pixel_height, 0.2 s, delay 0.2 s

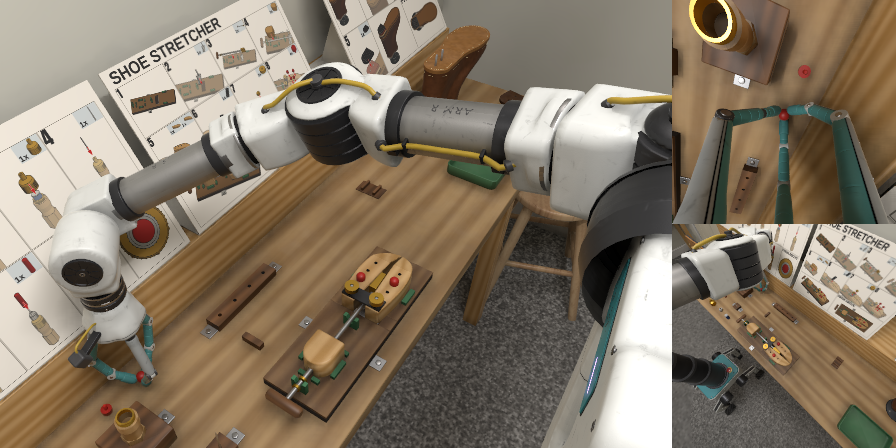R -315 816 497, 0 100 0, -72 0 69, 12, tips 0 -12 199, 10 6 199, -12 6 199. Base. Camera 835, 0 69 72, 100 0 0

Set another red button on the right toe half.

R140366040500500500488t500512496i486492494m516491494 B500500500
